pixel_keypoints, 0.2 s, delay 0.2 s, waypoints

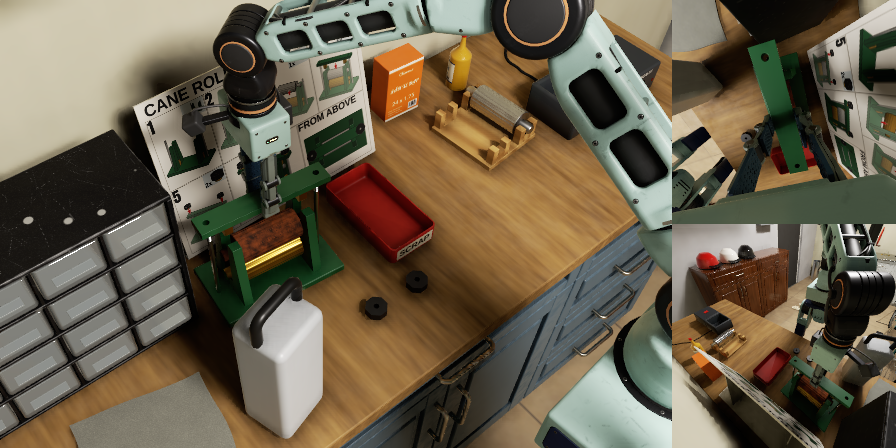R -111 -44 1141, -1 63 77, -54 -65 53, 35. Base. Camera 1876, 1 -63 -77

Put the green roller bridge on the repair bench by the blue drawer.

R419349482428445492422432476 B500500500
